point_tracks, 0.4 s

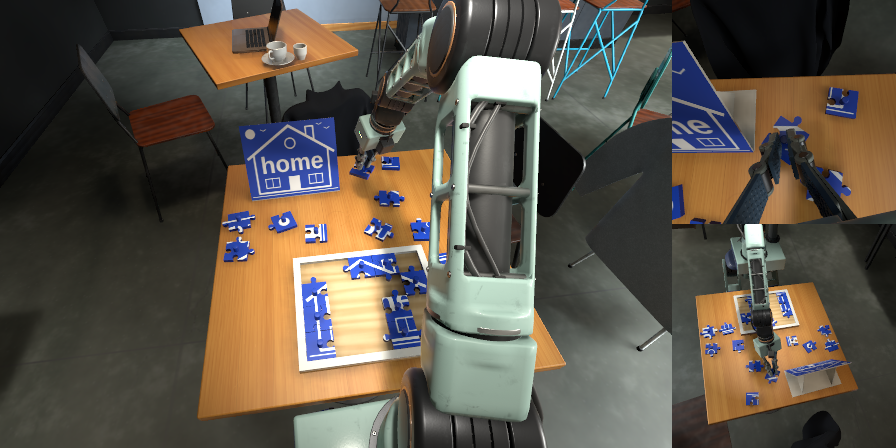R 77 -171 911, -16 31 94, 92 -29 25, 11. Base. Camera 663, 0 -65 -76
0: (374.6, 136.7, 0.798)
1: (357.7, 162.2, 0.907)
2: (367.9, 159.4, 0.915)
base: (0.000, 0.000, 0.000)

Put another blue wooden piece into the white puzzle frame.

0: (359.5, 158.9, 0.742)
1: (357.5, 180.9, 0.857)
2: (365.1, 182.3, 0.854)
